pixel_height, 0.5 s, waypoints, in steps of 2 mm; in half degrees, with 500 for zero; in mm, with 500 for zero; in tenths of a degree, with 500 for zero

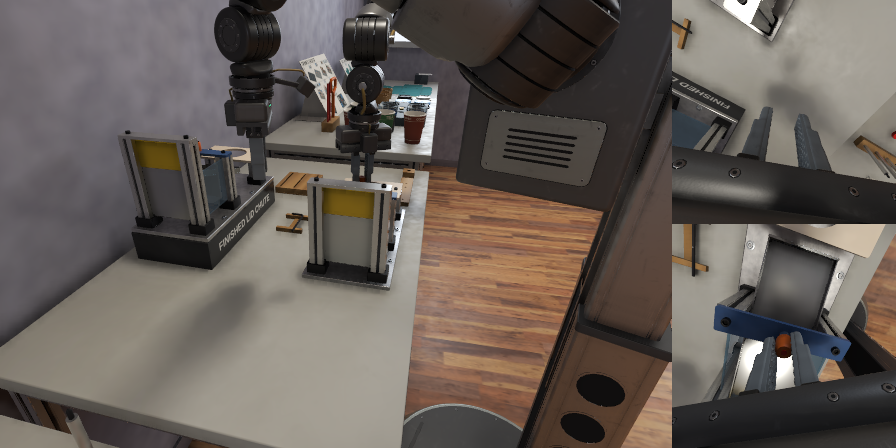R 59 328 823, 0 100 0, 96 0 27, 17. L -130 235 640, 0 100 0, 8 0 -100, 26. Base. Camera 1301, 0 47 88, 100 -1 0

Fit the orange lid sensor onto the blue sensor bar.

R361185479500500499484 L259168533 B500500500
